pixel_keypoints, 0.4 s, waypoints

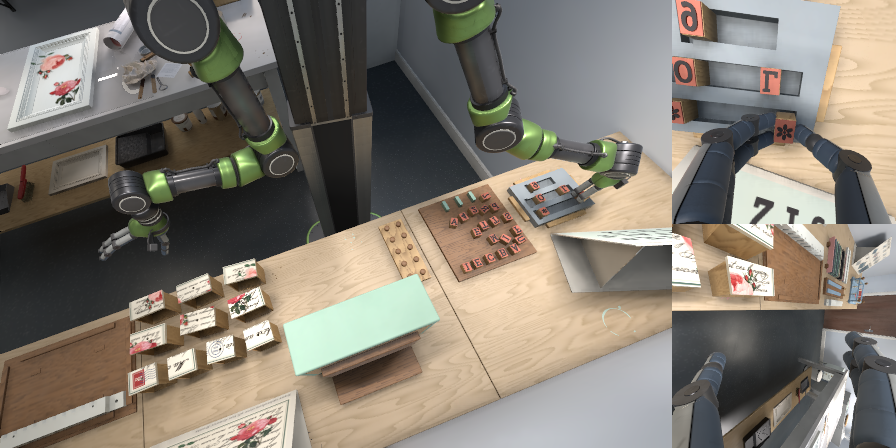R -552 77 828, -61 64 47, -64 -5 -77, 126, tips 0 -75 146, 12 74 147, -12 74 147. L 802 -94 965, 8 41 91, 93 -35 8, 17, tips 0 18 145, 12 -16 147, -12 -17 146. Base. Camera 1799, -10 -45 -89

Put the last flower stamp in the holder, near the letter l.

R315498500330539500269541500i500500500m500500500 L776432499748455503741459505t500492497i500507498m500507498
